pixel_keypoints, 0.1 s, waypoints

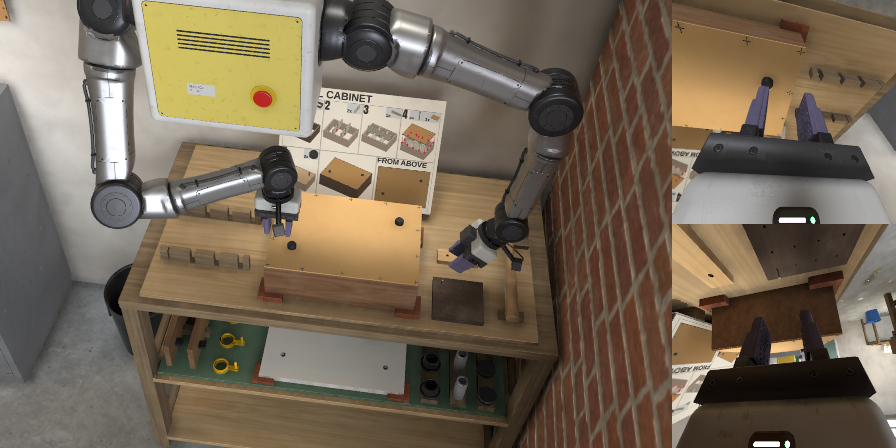R 289 82 1717, -58 51 63, -12 71 -69, 38. L -129 5 1622, -5 69 72, -99 -12 4, 36. Base. Camera 1416, 5 -69 -73

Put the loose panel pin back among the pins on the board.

R672485468630505470631540464 L442444501430500500454504501 B500500500
